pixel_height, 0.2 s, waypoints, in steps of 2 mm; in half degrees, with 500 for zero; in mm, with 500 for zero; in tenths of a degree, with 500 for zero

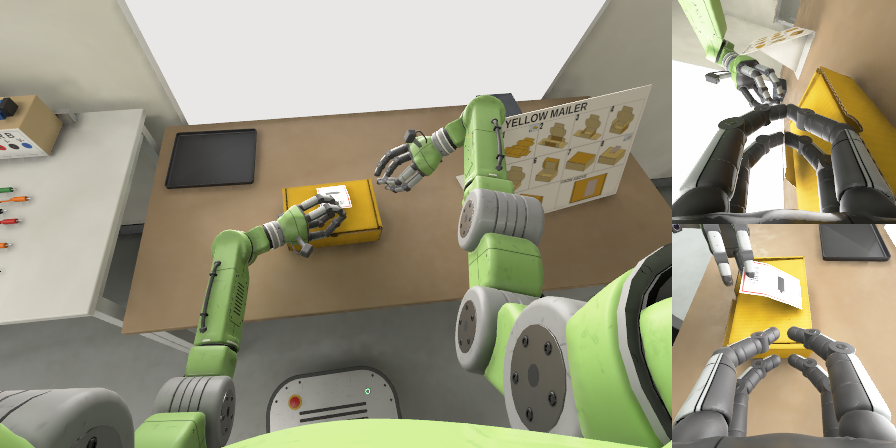R 122 659 507, -73 67 -11, -15 0 99, 7, tips 18 -12 147, 18 12 147, -18 12 147, -18 -12 146. L 5 663 416, 86 15 48, -2 97 -26, 0, tips 18 7 143, 18 -2 142, -18 -4 143, -18 5 143. Base. Camera 1534, 0 87 50, 100 0 0

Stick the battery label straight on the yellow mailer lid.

R380178438501500493501t500500500i500500500m500499500r500501500 L337210435t500477485i500531476m500534473r500466473 B500500500
